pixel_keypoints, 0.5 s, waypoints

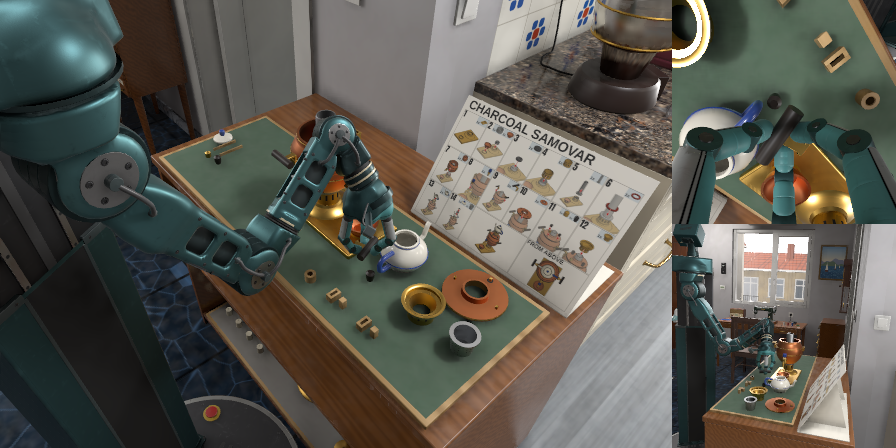R 58 43 969, 0 74 67, -86 -34 39, 16, tips 0 -20 152, 13 8 151, -11 7 151. Base. Camera 778, 0 -74 -67

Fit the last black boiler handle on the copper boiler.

R532441499536514503526510496t500514494i495489495m507489495 B500500500
